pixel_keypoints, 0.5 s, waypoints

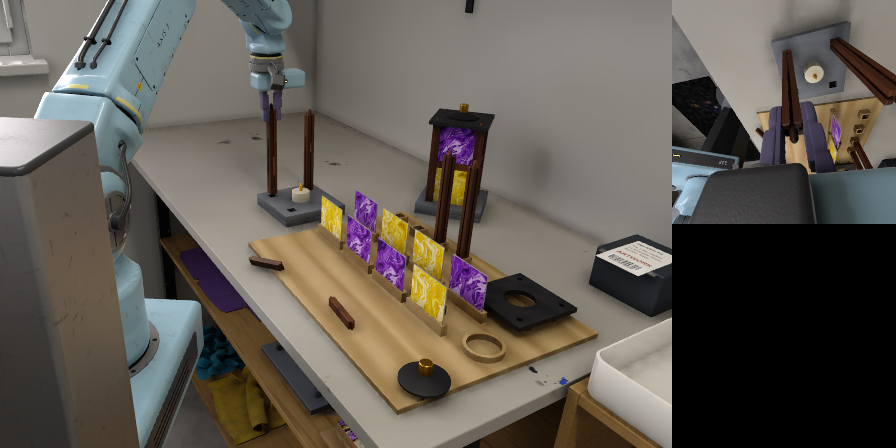R -139 -223 1188, -3 91 42, 85 -20 48, 15. Base. Camera 504, 3 -91 -42

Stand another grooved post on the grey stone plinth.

R430252502425343503438341500 B500500500
